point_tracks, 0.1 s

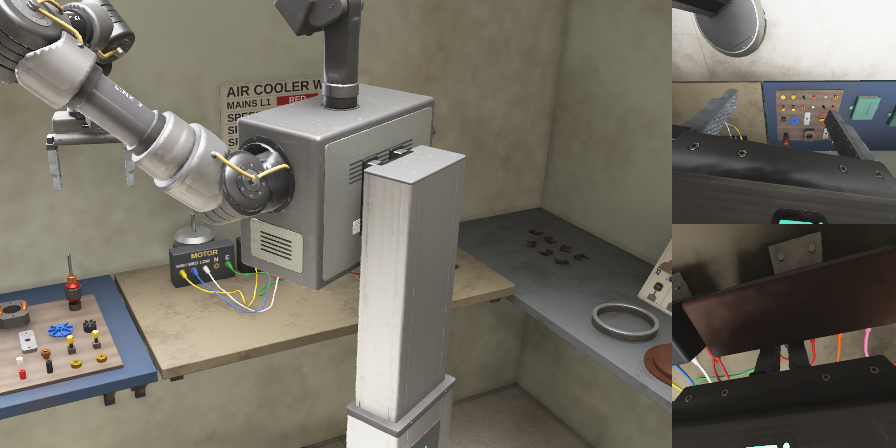R -61 69 2181, -5 90 44, 90 -16 42, 11. L -424 -76 1341, -2 92 39, -97 7 -22, 110. Base. Camera 969, 2 -92 -39
0: (315.0, 209.3, 2.129)
1: (308.7, 248.2, 2.175)
2: (318.4, 246.4, 2.187)
10: (86.4, 112.9, 1.294)
11: (54.4, 181.6, 1.327)
12: (131.6, 177.6, 1.355)
base: (0.000, 0.000, 0.000)

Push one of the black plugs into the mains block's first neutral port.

0: (313.5, 208.1, 2.136)
1: (307.5, 246.6, 2.185)
2: (316.0, 245.0, 2.196)
10: (86.2, 112.6, 1.297)
11: (54.3, 181.2, 1.330)
12: (131.4, 177.3, 1.358)
